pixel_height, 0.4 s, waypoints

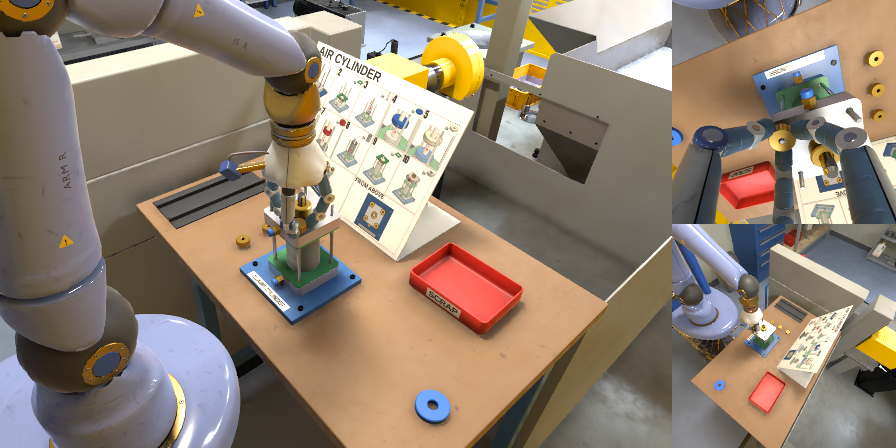R -48 483 587, 0 100 0, 16 0 99, 20, tips 0 -18 145, 13 8 144, -17 10 145. Base. Camera 646, 2 64 77, 100 -3 0

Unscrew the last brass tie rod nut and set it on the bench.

R295221165500432500484t500525485i473484479m532482476 B500500500
